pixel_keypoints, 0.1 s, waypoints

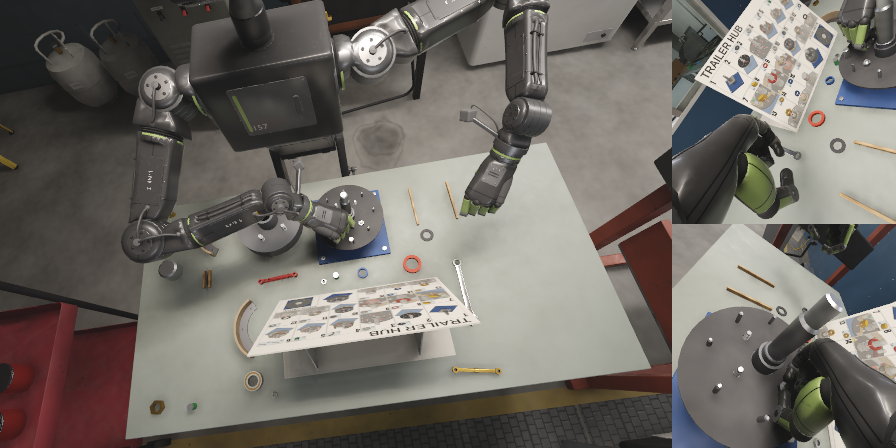R 3 12 915, 13 37 92, 97 13 -19, 2, tips 16 35 105, 18 59 106, 7 43 71, -10 40 64, -21 40 57. L 312 -46 800, 12 40 91, 54 -80 28, 8, tips 18 -30 106, 18 -63 108, 7 -43 74, -10 -40 66, -22 -39 60. Base. Camera 1761, -11 -40 -91

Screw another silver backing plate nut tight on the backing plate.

R493478500498504500503506500t503509496i501493497m500500499r500500499l500500499 L646429500634463499631474501t500499499i500501500m500500500r500500500l500500499 B500500500
